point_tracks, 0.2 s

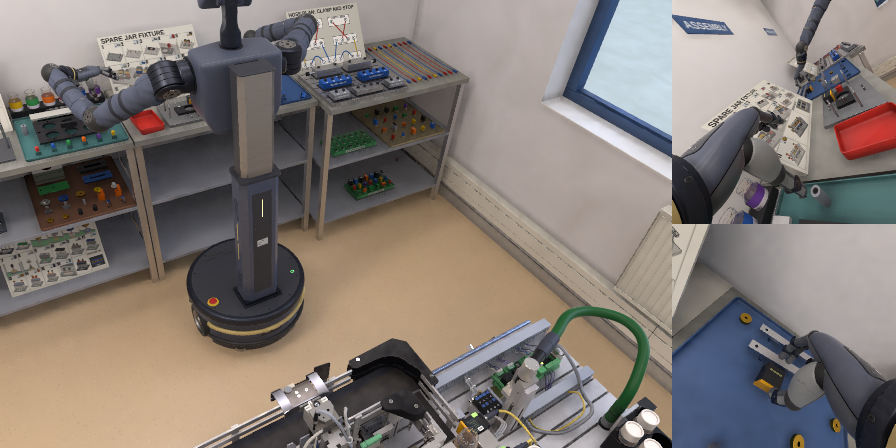R -458 -736 2606, -9 75 65, -50 -60 63, 48, tips 15 15 124, 23 78 125, 6 78 125, -10 40 66, -21 39 59. L -938 -554 2217, 26 42 87, -60 78 -20, 96, tips 15 12 123, 21 -106 124, 4 -106 125, -13 -107 122, -28 -104 102. Base. Camera 1247, 8 -75 -65
0: (238.6, 45.0, 2.528)
1: (242.1, 72.2, 2.585)
2: (236.6, 66.3, 2.627)
3: (0.015, 0.015, 0.124)
4: (0.023, 0.078, 0.125)
5: (0.006, 0.078, 0.125)
6: (-0.010, 0.040, 0.066)
7: (-0.021, 0.039, 0.059)
10: (85.5, 67.2, 2.112)
11: (95.0, 97.3, 2.205)
12: (114.5, 76.6, 2.228)
13: (0.015, 0.012, 0.123)
14: (0.021, -0.106, 0.124)
15: (0.004, -0.106, 0.125)
16: (-0.013, -0.107, 0.122)
17: (-0.028, -0.104, 0.102)
base: (0.000, 0.000, 0.000)

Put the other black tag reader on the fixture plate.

0: (238.7, 46.1, 2.530)
1: (242.2, 73.3, 2.587)
2: (236.7, 67.3, 2.630)
7: (-0.021, 0.039, 0.058)
10: (85.5, 67.2, 2.112)
11: (95.0, 97.3, 2.205)
12: (114.5, 76.7, 2.228)
